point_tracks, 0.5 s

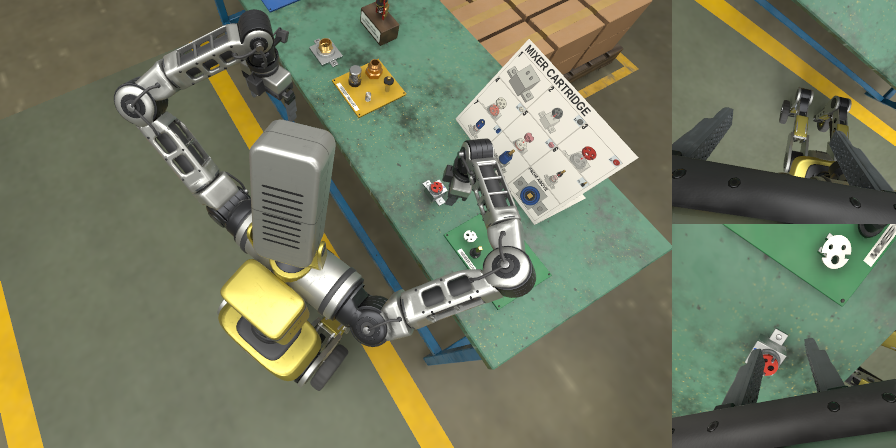R 323 -86 1071, 0 36 93, -26 90 -35, 46. L -153 -293 934, 1 37 93, 78 58 -23, 110. Base. Camera 1048, -1 -37 -93
0: (464.0, 171.0, 0.959)
1: (452.5, 181.9, 1.082)
2: (448.8, 202.6, 1.059)
10: (263.5, 65.7, 0.822)
11: (292.5, 116.3, 0.919)
12: (252.7, 89.3, 0.949)
base: (0.000, 0.000, 0.000)

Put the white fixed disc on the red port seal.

0: (472.7, 181.8, 0.948)
1: (455.7, 191.2, 1.072)
2: (461.0, 212.9, 1.048)
